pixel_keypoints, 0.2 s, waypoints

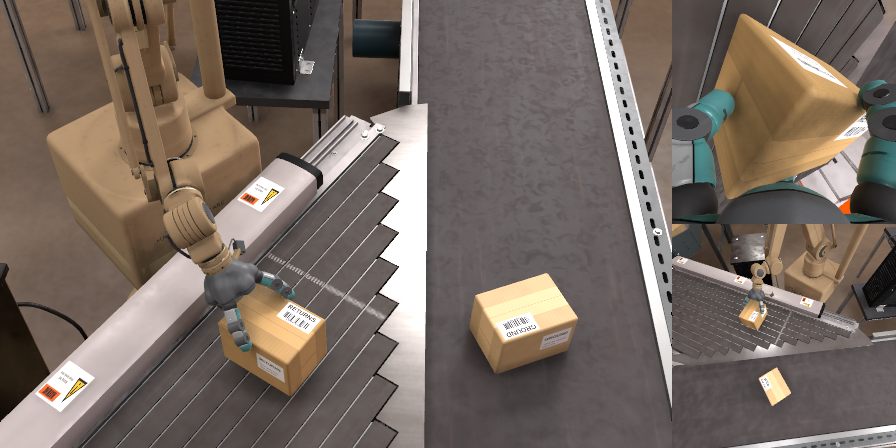R -154 168 1581, 46 78 43, 70 -2 -72, 118, tips 0 -58 123, 65 38 120, -65 38 120. Camera 1417, -1 -66 -75

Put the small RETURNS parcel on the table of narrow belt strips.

R375575502387645499429652506t500505500i462487502m538488502
